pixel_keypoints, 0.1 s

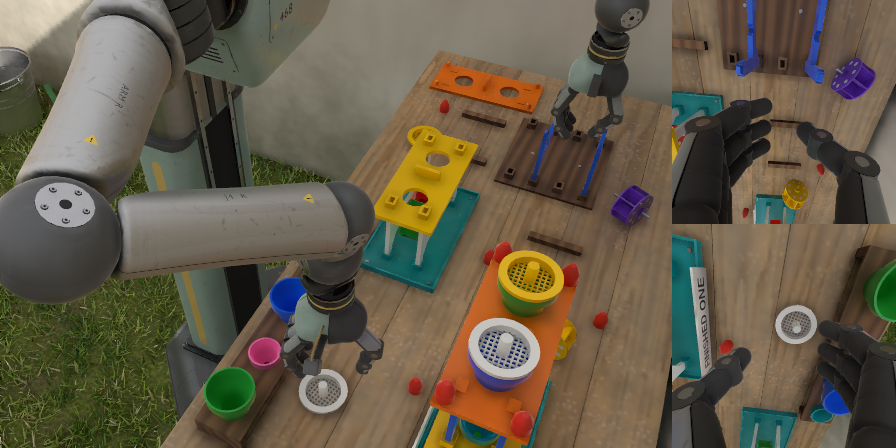R -5 190 932, 1 68 73, -98 -13 14, 65, tips 0 -42 144, 23 41 146, 0 41 146, -23 41 147. L 435 -172 1182, 1 68 73, 90 31 -30, 24, tips 0 22 145, 23 -20 146, 0 -20 146, -23 -20 146. Base. Camera 943, -1 -69 -72

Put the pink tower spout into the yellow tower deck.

R491616502525701501462686502t500500500i500500500r500500500 L759263503752353502727344502t500500500i500500500m500499500r500499499 B464528499
